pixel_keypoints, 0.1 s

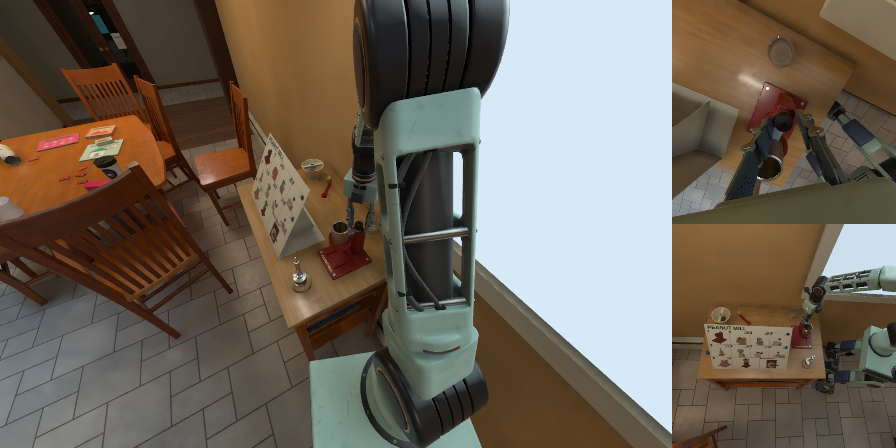R 75 -3 725, 1 68 73, 92 28 -27, 41. Base. Head -8 48. Camera 699, 0 -67 -74

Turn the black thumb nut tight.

R525455500519497493525498507
